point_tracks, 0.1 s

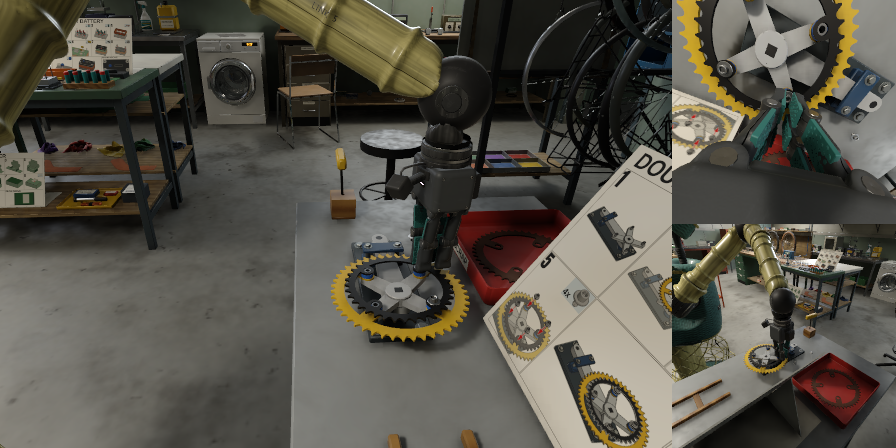R 139 45 635, -1 87 49, -22 -48 85, 8. Base. Camera 1312, 0 -87 -48
0: (440.9, 178.4, 0.576)
1: (433.9, 259.3, 0.623)
2: (426.1, 248.8, 0.647)
base: (0.000, 0.000, 0.000)

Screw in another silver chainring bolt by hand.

0: (441.2, 180.5, 0.571)
1: (429.7, 261.9, 0.618)
2: (431.5, 252.0, 0.640)
